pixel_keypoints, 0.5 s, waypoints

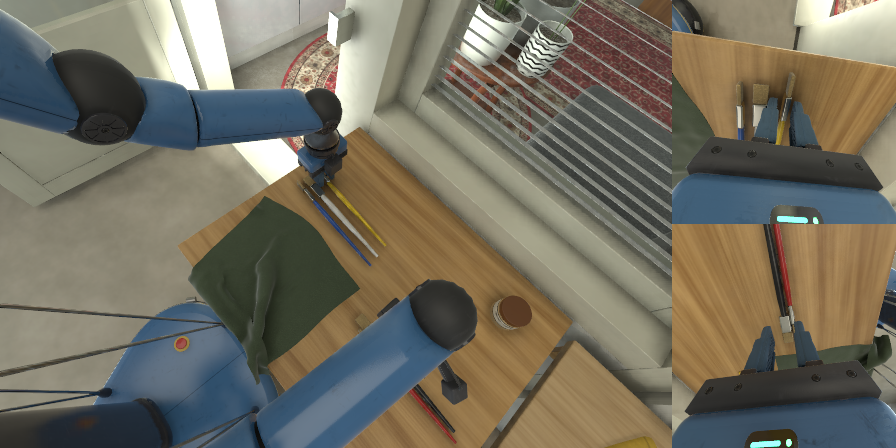R 94 195 574, -9 43 90, -76 56 -34, 30. L -28 -111 786, 0 36 93, 77 -59 23, 20. Base. Camera 679, 9 -43 -90

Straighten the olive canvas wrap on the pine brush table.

R554605537548614531526644529 L475369435486409447469428441 B500500500
